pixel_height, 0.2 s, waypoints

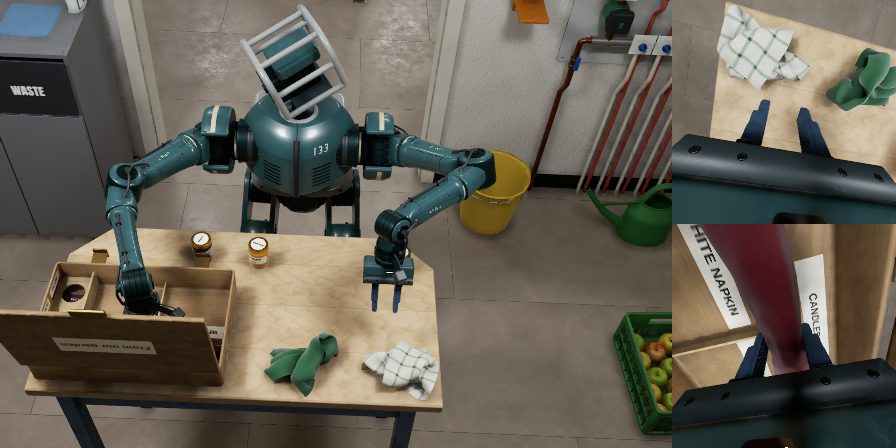R -384 1532 962, 0 100 -4, -3 -4 -100, 42. L 157 1443 1012, -2 94 -34, -100 -1 3, 36. Base. Camera 1586, 2 75 66, 100 -3 0

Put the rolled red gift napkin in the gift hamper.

R149342055500500500495 L384305144
